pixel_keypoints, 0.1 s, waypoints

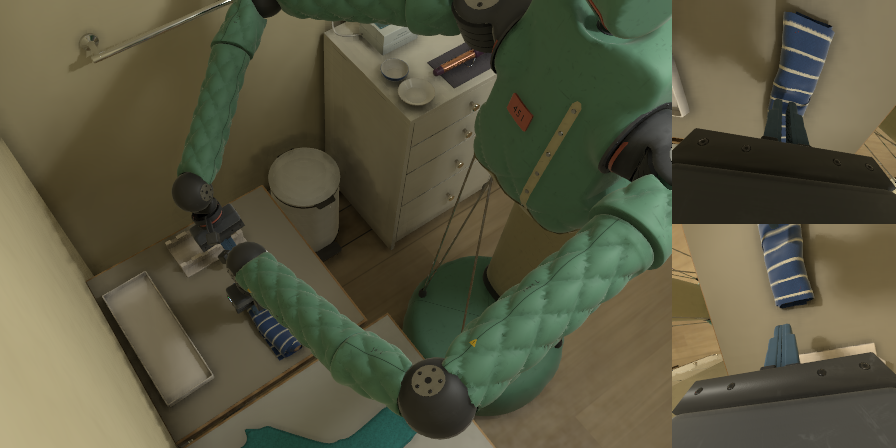R -235 74 1557, 36 69 63, -82 55 -14, 0. L -175 189 1495, 0 53 85, 83 -47 29, 7. Base. Camera 2224, 0 -53 -85

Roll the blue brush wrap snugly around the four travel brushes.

R376494500404541500395550500 L427580507437610507425621506 B500500500
